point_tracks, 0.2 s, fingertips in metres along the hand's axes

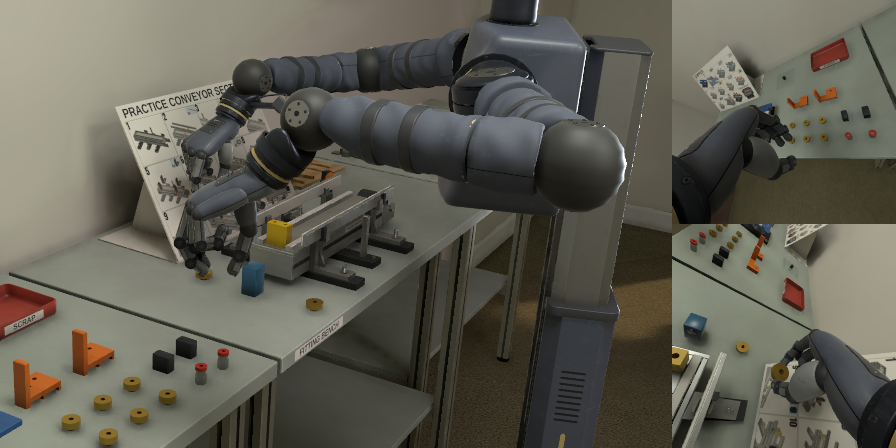R -229 -57 1769, -8 94 34, -69 19 -69, 12, tips 15 29 125, 15 67 125, 7 44 63, -10 42 56, -22 42 51. L -145 49 1214, -7 94 34, 100 8 -1, 21, tips 15 -28 125, 24 -65 125, 6 -64 125, -10 -40 66, -21 -39 60. Base. Camera 684, 7 -94 -33
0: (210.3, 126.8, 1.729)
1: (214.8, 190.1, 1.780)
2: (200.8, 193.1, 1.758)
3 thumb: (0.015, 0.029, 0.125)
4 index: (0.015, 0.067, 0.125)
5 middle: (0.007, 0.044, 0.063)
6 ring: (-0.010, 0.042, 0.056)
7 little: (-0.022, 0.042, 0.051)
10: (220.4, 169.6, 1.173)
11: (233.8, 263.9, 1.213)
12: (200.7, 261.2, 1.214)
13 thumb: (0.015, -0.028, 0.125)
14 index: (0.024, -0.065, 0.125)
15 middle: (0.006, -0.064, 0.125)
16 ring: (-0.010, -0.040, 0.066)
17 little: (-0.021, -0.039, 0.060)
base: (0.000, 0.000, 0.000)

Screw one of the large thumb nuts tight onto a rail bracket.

0: (233.3, 140.6, 1.760)
1: (234.8, 202.9, 1.808)
2: (227.0, 205.1, 1.793)
3 thumb: (0.015, 0.040, 0.121)
4 index: (0.017, 0.057, 0.122)
5 middle: (0.007, 0.045, 0.063)
7 little: (-0.021, 0.041, 0.052)
10: (220.2, 169.8, 1.173)
11: (233.6, 264.2, 1.213)
12: (200.5, 261.6, 1.213)
14 index: (0.023, -0.064, 0.125)
16 ring: (-0.010, -0.041, 0.066)
